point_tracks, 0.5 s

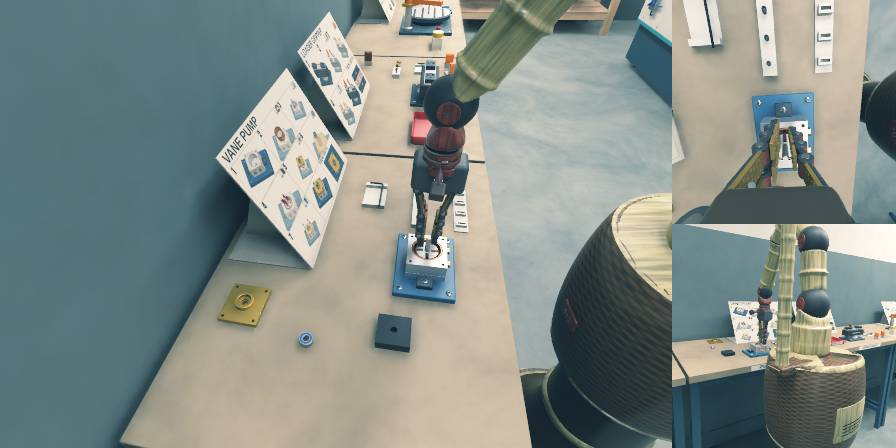R 186 19 771, 4 74 67, 98 12 -18, 13. Camera 613, -4 -74 -67
0: (435.6, 184.3, 0.690)
1: (419.1, 231.4, 0.774)
2: (435.7, 233.3, 0.768)

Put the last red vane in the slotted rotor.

0: (445.4, 148.3, 0.665)
1: (427.1, 201.4, 0.748)
2: (444.5, 202.5, 0.743)
